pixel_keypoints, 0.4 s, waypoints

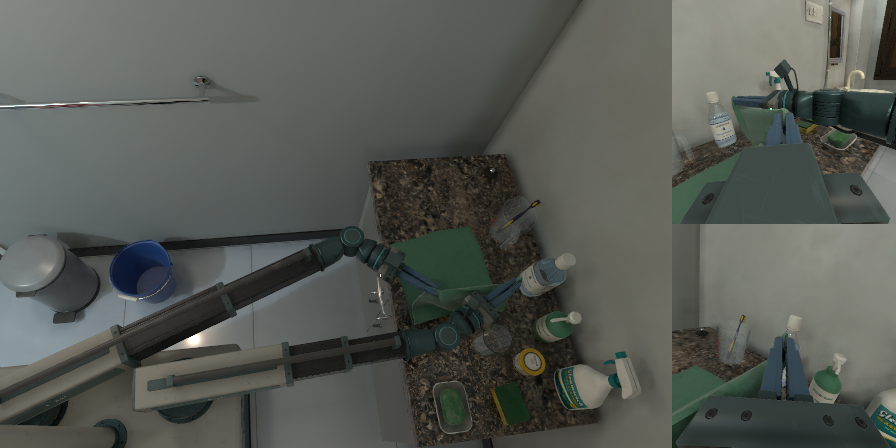R 455 155 1086, 82 -50 27, 56 67 -48, 4. L 242 162 1062, 85 49 -21, -53 74 -41, 4. Camera 2075, 7 -44 -90

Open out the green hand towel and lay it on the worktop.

R625575561652547578657552579 L541539539582567574582560575
